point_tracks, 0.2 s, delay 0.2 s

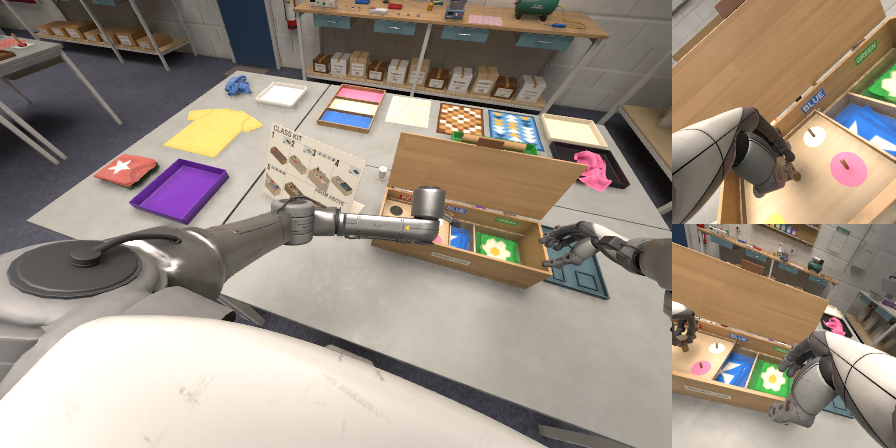R 516 68 545, -22 45 86, 50 -71 50, 49, tips 13 18 134, 25 83 135, 7 84 135, -11 84 131. L 302 -27 780, 3 51 86, -47 77 -44, 9, tips 16 -37 133, 25 -56 134, 6 -69 135, -12 -56 130. Base. Head 20 54. Camera 743, 0 -58 -82
0: (610.4, 229.7, 0.442)
1: (546.7, 262.0, 0.528)
2: (547.5, 240.2, 0.563)
3: (0.013, 0.018, 0.134)
4: (0.025, 0.083, 0.135)
5: (0.007, 0.084, 0.135)
6: (-0.011, 0.084, 0.131)
10: (433.8, 194.1, 0.677)
11: (420.4, 218.5, 0.774)
12: (422.9, 212.3, 0.786)
13: (0.016, -0.037, 0.133)
14: (0.025, -0.056, 0.134)
15: (0.006, -0.069, 0.135)
16: (-0.012, -0.056, 0.130)
base: (0.000, 0.000, 0.000)
head: (0.351, 0.951)

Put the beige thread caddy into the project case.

0: (610.4, 229.8, 0.442)
1: (546.8, 262.1, 0.528)
2: (547.6, 240.4, 0.562)
3: (0.014, 0.018, 0.134)
10: (432.1, 197.3, 0.688)
11: (419.5, 220.0, 0.787)
12: (421.2, 215.8, 0.795)
13: (0.006, -0.062, 0.123)
14: (0.024, -0.055, 0.133)
15: (0.005, -0.046, 0.124)
16: (-0.011, -0.052, 0.128)
